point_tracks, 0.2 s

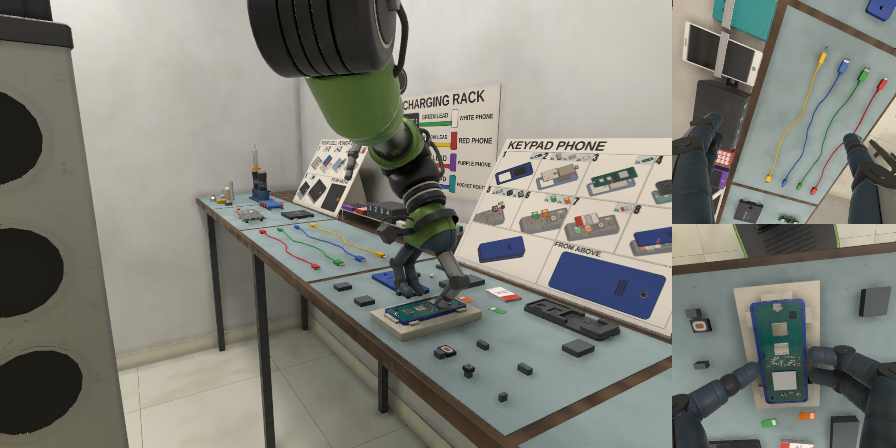R 138 121 627, -1 98 17, -46 -16 87, 45, tips 0 -31 129, 12 31 130, -12 31 130. L 85 -132 1043, 2 98 21, -74 16 -66, 126, tips 0 75 145, 12 -74 147, -12 -74 147. Base. Camera 280, -2 -98 -21
0: (428.9, 224.9, 0.606)
1: (439.8, 309.2, 0.599)
2: (412.0, 295.4, 0.656)
3: (0.000, -0.031, 0.129)
4: (0.012, 0.031, 0.130)
5: (-0.012, 0.031, 0.130)
10: (368.3, 122.7, 1.018)
11: (348.0, 173.3, 0.995)
12: (387.3, 169.1, 1.091)
13: (0.000, 0.075, 0.145)
14: (0.012, -0.074, 0.147)
15: (-0.012, -0.074, 0.147)
base: (0.000, 0.000, 0.000)

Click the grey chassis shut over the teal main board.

0: (436.8, 215.2, 0.602)
1: (450.3, 299.9, 0.594)
2: (417.7, 287.2, 0.650)
3: (0.000, -0.032, 0.129)
4: (0.012, 0.032, 0.130)
5: (-0.012, 0.032, 0.130)
10: (368.4, 122.6, 1.018)
11: (348.0, 173.3, 0.995)
12: (387.3, 169.1, 1.091)
